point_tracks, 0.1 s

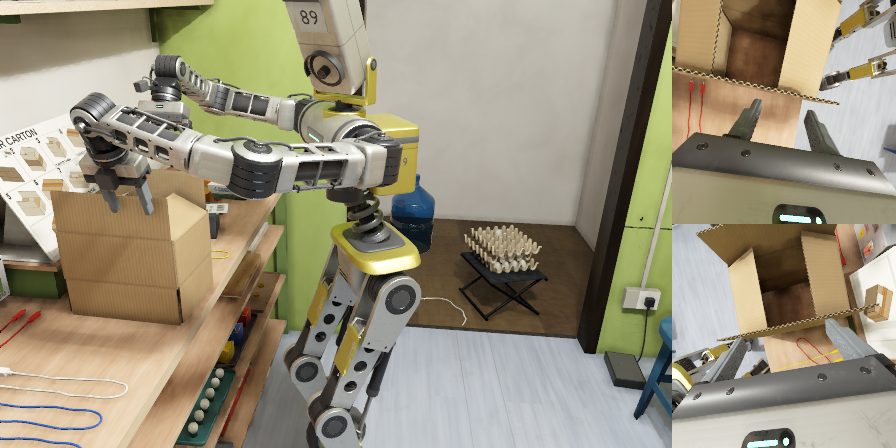R -413 -162 1298, -9 99 -11, -99 -8 15, 110. L -402 -34 1097, 5 73 68, 99 8 -15, 60. Base. Camera 675, 1 -92 -38
0: (164.0, 103.3, 1.312)
1: (183.7, 154.7, 1.288)
2: (131.3, 151.5, 1.308)
10: (110.4, 156.0, 1.015)
11: (149.3, 206.9, 1.091)
12: (111.3, 204.1, 1.103)
base: (0.000, 0.000, 0.000)

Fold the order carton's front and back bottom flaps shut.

0: (154.4, 102.1, 1.275)
1: (177.9, 156.5, 1.270)
2: (124.9, 153.0, 1.290)
10: (106.6, 155.5, 1.013)
11: (145.9, 206.3, 1.089)
12: (108.0, 203.5, 1.101)
